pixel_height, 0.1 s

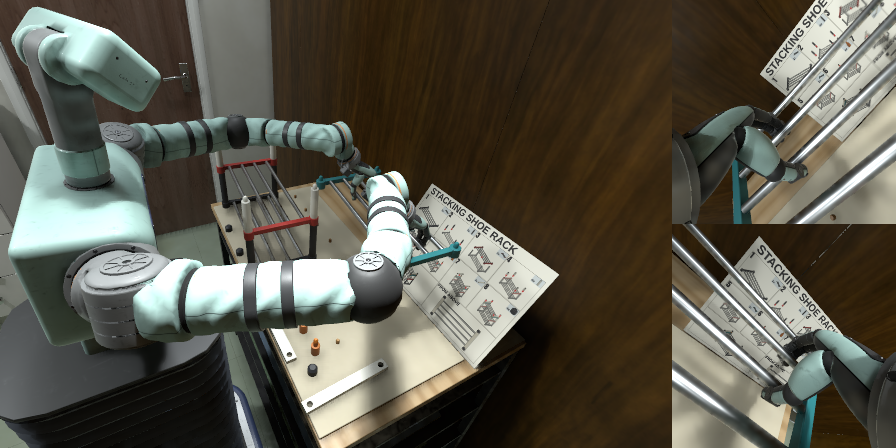R 211 543 651, 0 100 0, 92 0 38, 43, tips 13 12 104, 20 69 105, 6 66 105. L 118 541 870, 0 100 0, -92 0 -38, 45, tips 13 -10 105, 20 -68 106, 5 -66 105. Base. Camera 783, 4 60 80, 100 -7 0

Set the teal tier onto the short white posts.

R393231263500504500485t500508499i499495500m500496499 L354182264500503500485t498491500i500505499m500503499 B500500500
